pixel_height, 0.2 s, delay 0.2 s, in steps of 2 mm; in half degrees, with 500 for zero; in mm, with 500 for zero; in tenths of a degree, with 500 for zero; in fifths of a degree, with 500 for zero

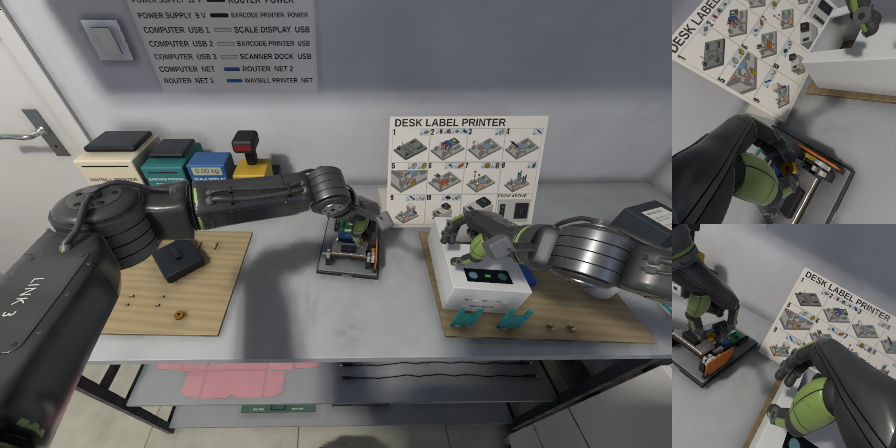R 228 408 357, -26 94 23, -8 -26 96, 29, tips 15 25 125, 23 69 125, 6 69 125, -10 40 66, -22 39 59. L 62 466 443, 1 100 2, -61 2 -79, 12, tips 16 -32 124, 24 -59 125, 6 -59 124, -10 -43 56, -22 -41 51. Base. Head 0 43. Camera 1380, 0 69 72, 100 0 0

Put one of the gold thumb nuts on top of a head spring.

R452249486t500500500i500500500m500499500r500500500l500500500 L361237457500567500488t500489497i499505498m500505498r500500500l501501501 B500500500
